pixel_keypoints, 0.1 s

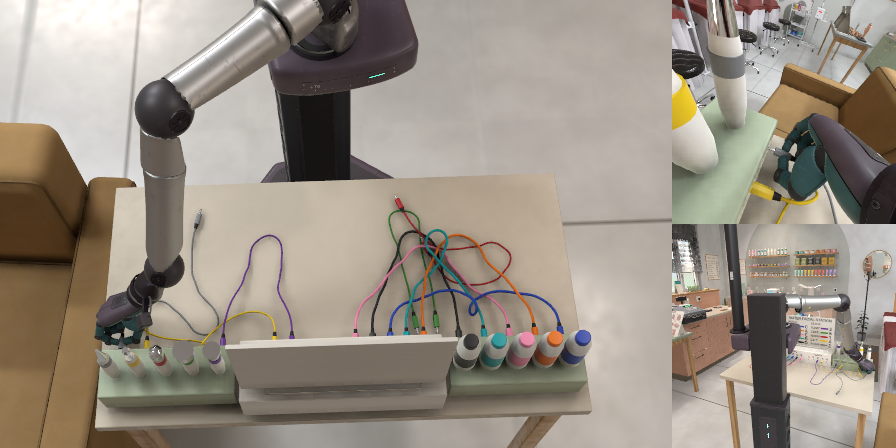R -441 248 1841, 1 74 67, -100 0 1, 0, tips 18 35 106, 19 55 108, 7 45 62, -10 43 56, -22 42 51. Base. Camera 2581, -1 -44 -90

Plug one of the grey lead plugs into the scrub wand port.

R277620498293679498280679498t503516492i503484489m500499501r500500500l500500500 B500500500
